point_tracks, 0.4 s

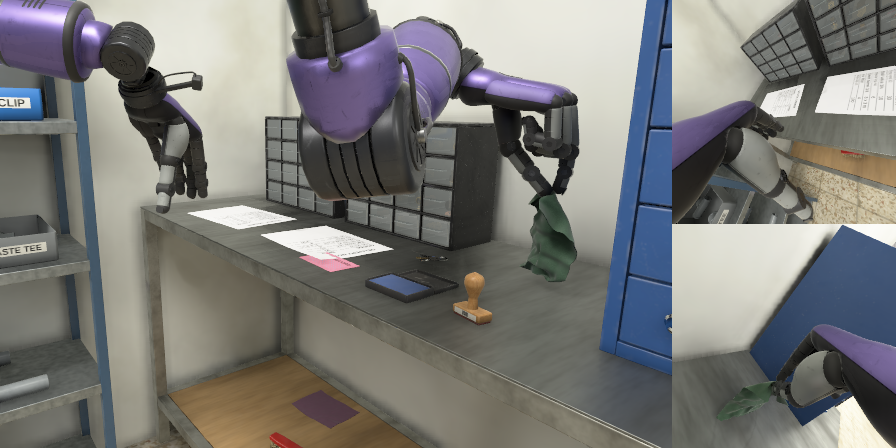R 388 -72 926, 28 95 11, 89 -21 -41, 0, tips 26 70 216, 29 94 218, 12 79 110, -18 75 98, -39 74 89. L -351 -65 1175, -1 98 22, -11 21 -97, 168, tips 26 19 216, 37 -182 218, 7 -183 219, -22 -184 213, -49 -181 180. Camera 1207, 1 -98 -22
0: (534.3, 117.9, 0.913)
1: (544.3, 184.3, 0.930)
2: (556.0, 181.5, 0.922)
3: (0.026, 0.070, 0.216)
4: (0.029, 0.094, 0.218)
5: (0.012, 0.079, 0.110)
6: (-0.018, 0.075, 0.098)
7: (-0.039, 0.074, 0.089)
10: (178.7, 141.6, 1.149)
11: (163.4, 201.8, 1.083)
12: (196.8, 188.6, 1.266)
13: (0.026, 0.019, 0.216)
14: (0.037, -0.182, 0.218)
15: (0.007, -0.183, 0.219)
16: (-0.022, -0.184, 0.213)
17: (-0.049, -0.181, 0.180)

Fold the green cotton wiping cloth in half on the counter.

0: (530.6, 118.3, 0.907)
1: (540.8, 185.1, 0.923)
2: (552.6, 182.4, 0.915)
3: (0.028, 0.087, 0.210)
4: (0.032, 0.077, 0.211)
7: (-0.038, 0.074, 0.089)
10: (178.7, 141.7, 1.149)
11: (163.5, 201.9, 1.083)
12: (196.9, 188.6, 1.266)
